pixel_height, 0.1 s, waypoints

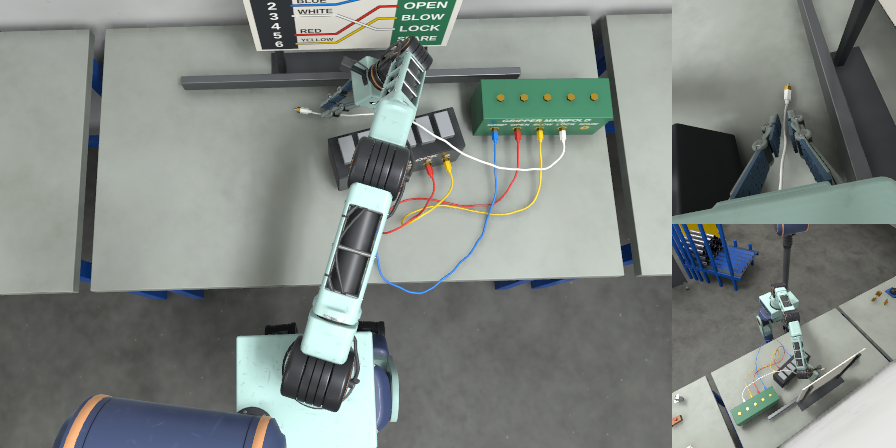R -18 1308 562, -61 79 -5, -10 -1 99, 14. Base. Camera 1352, 0 98 20, 100 0 0

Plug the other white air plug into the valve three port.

R325106044500501500503 B500500500
